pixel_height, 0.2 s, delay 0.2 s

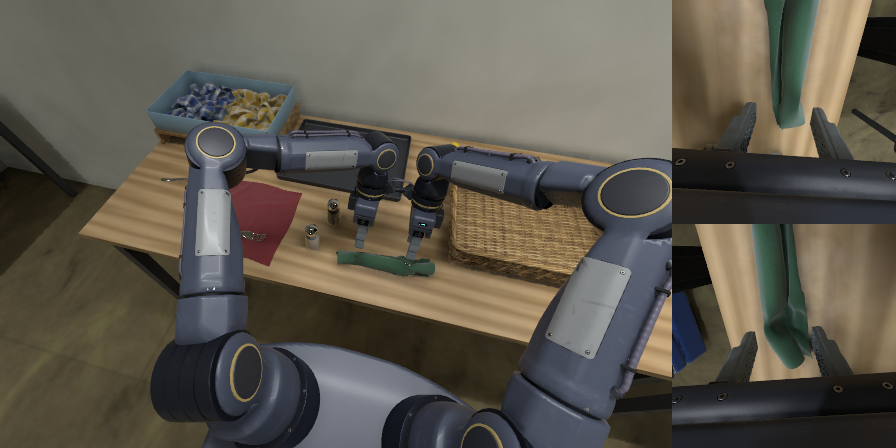R 185 634 375, -10 94 -32, 25 34 91, 55. L 65 634 407, -10 94 -32, -25 -34 -91, 55. Base. Head 15 55. Camera 711, 0 82 57, 100 0 0

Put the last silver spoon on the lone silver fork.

R413237097511500496500 L363226096511500496500 B500500500 E501500
